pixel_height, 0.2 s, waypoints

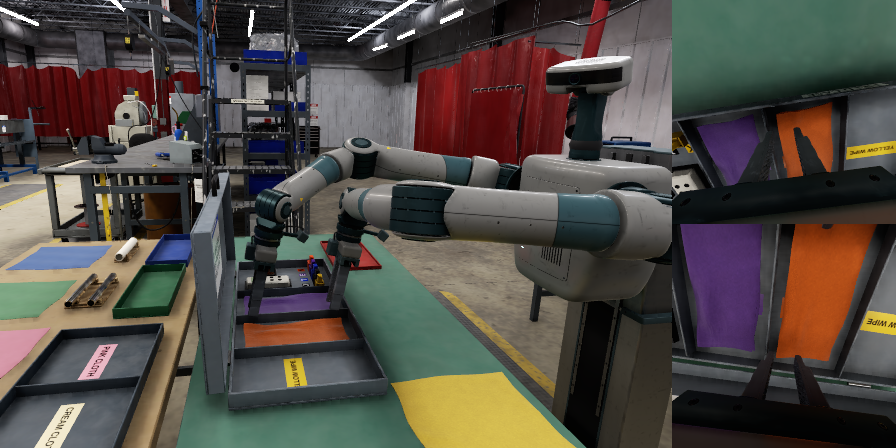R -193 466 1010, -20 98 -4, 19 0 -98, 36. L 3 464 1049, -20 98 -4, 18 0 -98, 37. Base. Camera 537, 0 24 97, 100 -2 0

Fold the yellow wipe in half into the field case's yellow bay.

R259287123501500500509 L340283123500500500507 B500500500
